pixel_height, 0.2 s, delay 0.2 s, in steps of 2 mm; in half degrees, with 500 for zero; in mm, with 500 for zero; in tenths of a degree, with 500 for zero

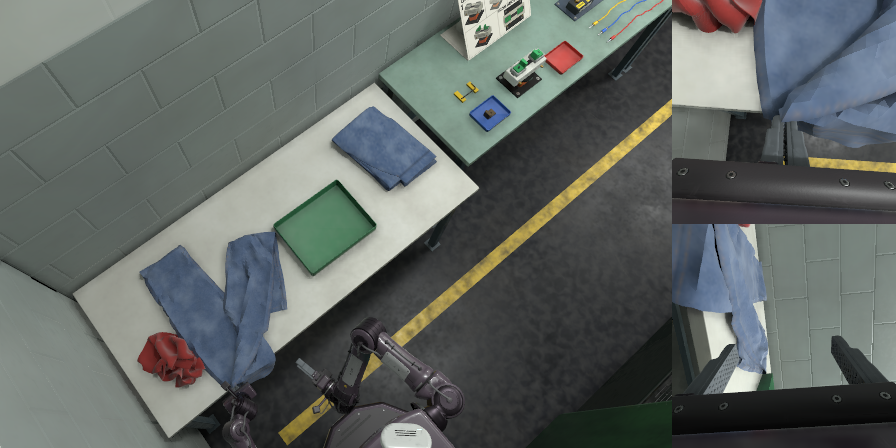R -107 2071 259, -78 0 62, 0 -100 0, 99. L -351 2159 179, -32 87 38, 78 1 63, 1. Base. Camera 2206, 1 93 36, 100 -1 0

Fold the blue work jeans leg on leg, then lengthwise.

R300363068 L235390011500500500499 B500500500
